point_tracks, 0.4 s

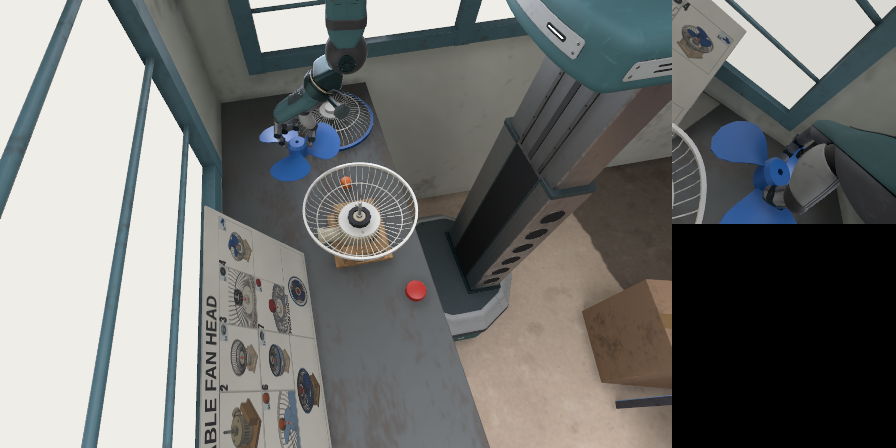R -90 -187 789, 3 52 85, -100 0 3, 22, tips 15 21 124, 18 71 125, 6 45 63. Camera 779, -3 -51 -86
0: (288.2, 97.4, 0.687)
1: (304.9, 141.0, 0.788)
2: (286.5, 141.2, 0.790)
3: (0.015, 0.021, 0.124)
4: (0.018, 0.071, 0.125)
5: (0.006, 0.045, 0.063)

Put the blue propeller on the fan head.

0: (325.7, 112.0, 0.632)
1: (335.4, 156.4, 0.734)
2: (322.8, 158.1, 0.733)
3: (0.018, 0.049, 0.116)
4: (0.019, 0.043, 0.115)
5: (0.006, 0.044, 0.063)
